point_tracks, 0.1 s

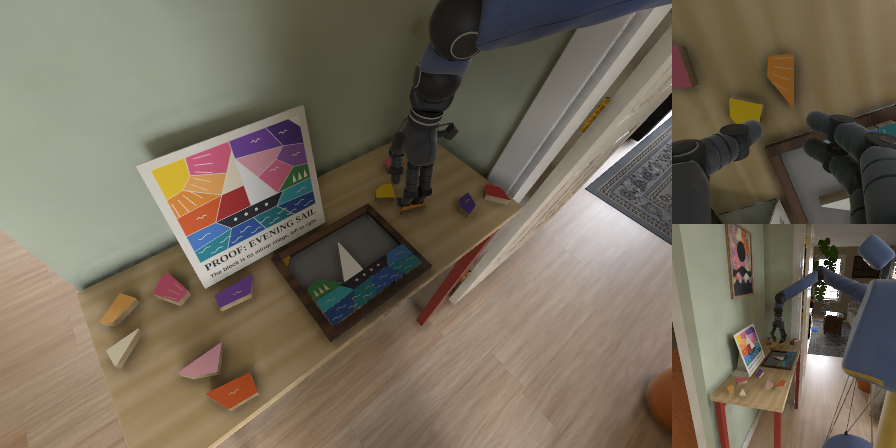R 151 -84 755, -7 61 79, 25 78 -57, 43, tips 0 -34 177, 15 32 178, -15 32 178. Base. Camera 629, 7 -60 -80
0: (414.2, 144.7, 0.660)
1: (395.8, 176.7, 0.773)
2: (405.8, 196.3, 0.737)
3: (0.000, -0.034, 0.177)
4: (0.015, 0.032, 0.178)
5: (-0.015, 0.032, 0.178)
base: (0.000, 0.000, 0.000)

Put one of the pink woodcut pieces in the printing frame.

0: (416.0, 131.2, 0.686)
1: (397.0, 163.8, 0.799)
2: (408.4, 182.1, 0.764)
5: (-0.015, 0.033, 0.178)
